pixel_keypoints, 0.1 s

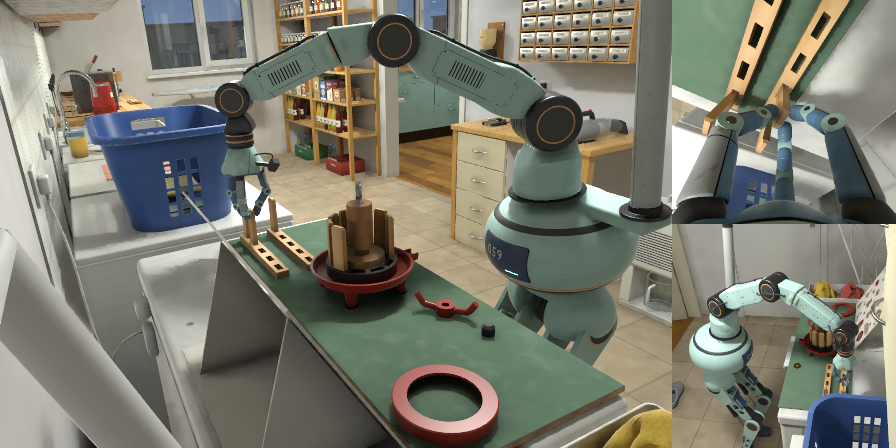R -199 -30 1178, 6 94 34, -89 20 -40, 14, tips 0 -16 147, 12 8 147, -12 8 147. Base. Camera 473, -6 -94 -34

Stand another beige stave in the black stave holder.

R405383489415460487407462491t500519490i481488486m521486485 B500500500
